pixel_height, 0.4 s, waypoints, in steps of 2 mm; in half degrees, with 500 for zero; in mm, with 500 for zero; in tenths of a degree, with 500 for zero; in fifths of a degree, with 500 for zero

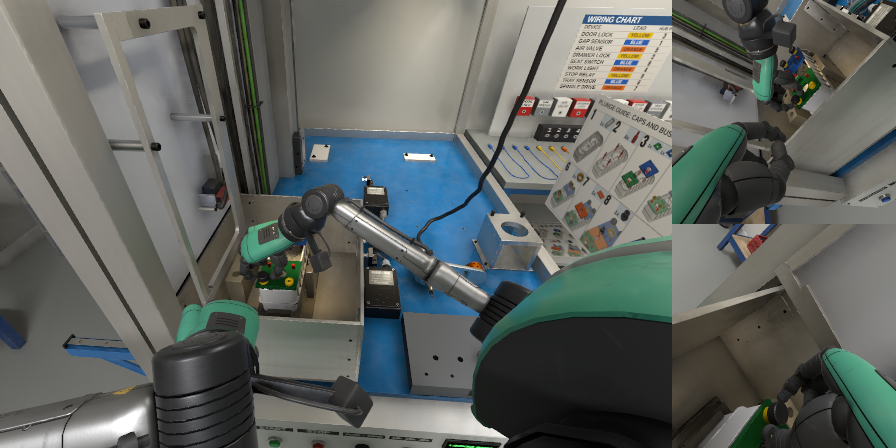R -140 459 440, -13 96 23, -97 -8 -22, 15, tips 17 26 125, 16 67 125, 7 45 63, -10 43 56, -22 42 51. L -128 365 199, -35 93 7, 4 9 -100, 0, tips 33 -78 95, 29 -110 121, 5 -40 64, -10 -37 59, -22 -38 54. Base. Head -36 36. Camera 1438, 1 60 80, 100 -1 0

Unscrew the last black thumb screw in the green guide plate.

R262273490467601509499t499500500i499501500m500498508r500498507l501498506 L224365536500500500500t500500500i501501500m500500500r500500501l500500500 B500500500
